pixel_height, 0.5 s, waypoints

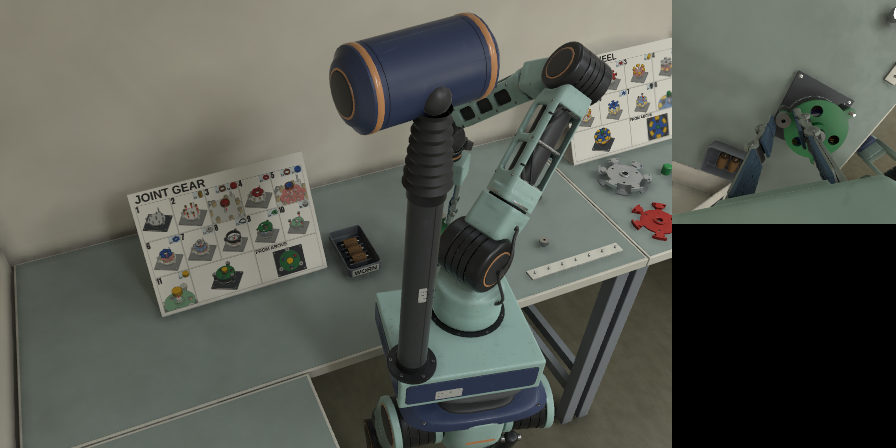R 239 1113 1262, 0 100 1, 89 0 -45, 33. Base. Camera 1224, -2 67 74, 100 2 0

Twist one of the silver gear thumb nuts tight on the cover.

R441212111500500500478 B500500500
